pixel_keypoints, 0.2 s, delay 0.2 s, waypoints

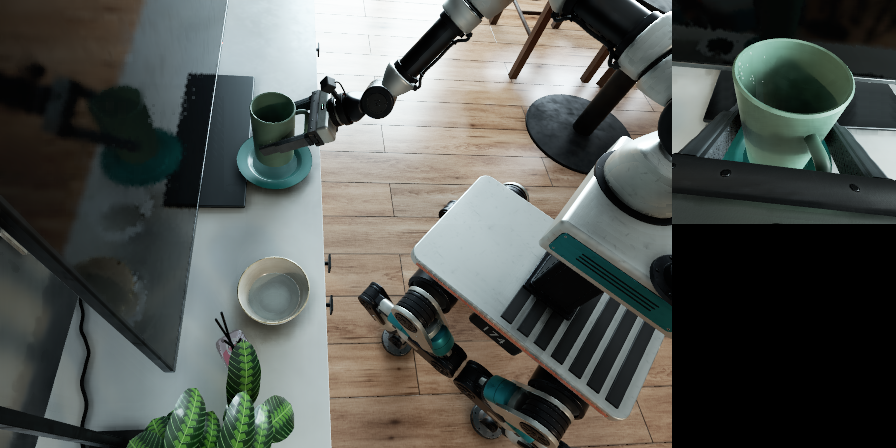R -156 -214 986, -91 18 38, 5 -85 53, 97. Camera 851, 10 -52 -85

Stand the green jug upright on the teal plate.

R478353521431398523436349517
